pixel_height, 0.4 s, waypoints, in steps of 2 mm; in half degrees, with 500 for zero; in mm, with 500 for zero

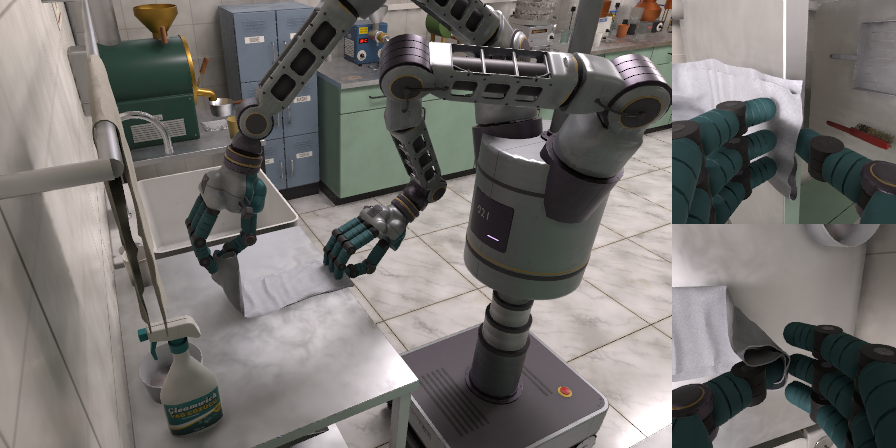R -295 668 956, -34 93 -16, -84 -37 -40, 0, tips 0 -15 230, 37 12 233, 0 14 234, -37 13 234. L 9 825 1115, -74 59 -34, 53 81 25, 15, tips 0 23 232, 37 -21 235, 0 -21 234, -37 -21 235. Camera 1695, 0 52 86, 100 0 0

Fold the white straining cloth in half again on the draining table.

R216255513500500500499t500501500i500501500m500497499r500500500 L338268436505500487514t500509500i500491500m500491500r500491500
